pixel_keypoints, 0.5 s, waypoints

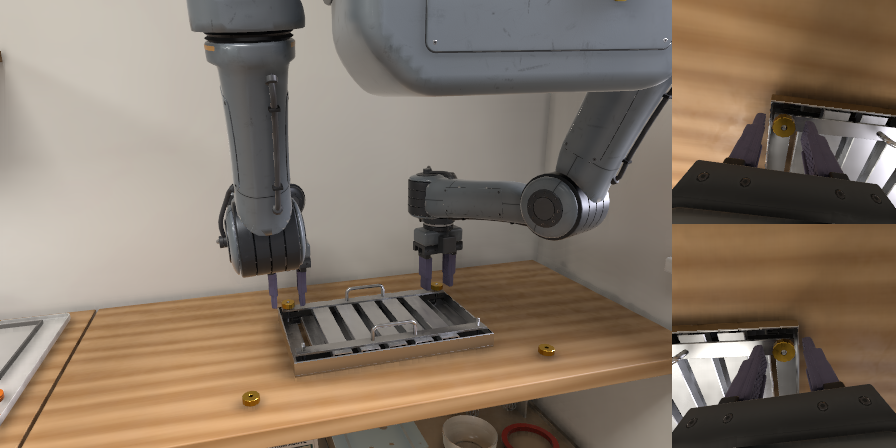R 222 127 1074, 3 97 25, 93 -12 34, 46. L -98 155 1000, 3 97 25, 98 -7 17, 46. Base. Camera 458, -3 -97 -26

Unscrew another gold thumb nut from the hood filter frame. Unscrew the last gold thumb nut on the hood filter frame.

R600509502592589507606585497 L447531501459612499443615504 B500500500
